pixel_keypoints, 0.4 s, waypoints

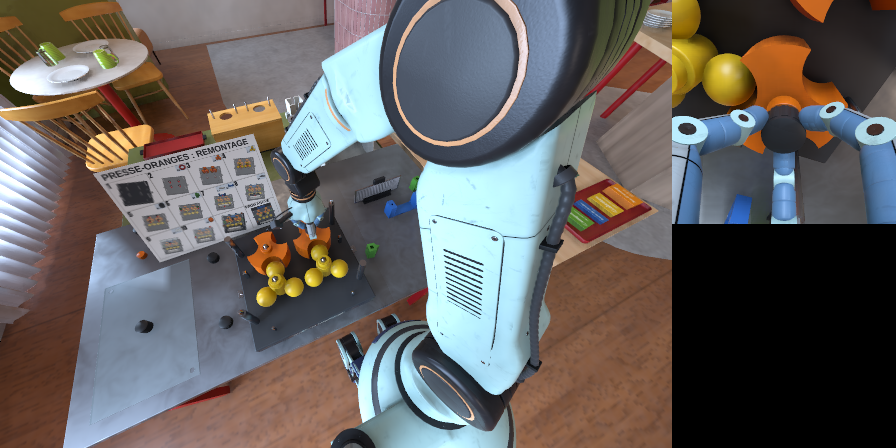R -74 9 648, 1 53 85, -26 -82 51, 27, tips 0 -22 145, 19 11 145, -18 11 145. Base. Camera 1489, 0 -53 -85

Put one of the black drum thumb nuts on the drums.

R468466500472511505475497495t500514494i483489490m517489490 B500500500
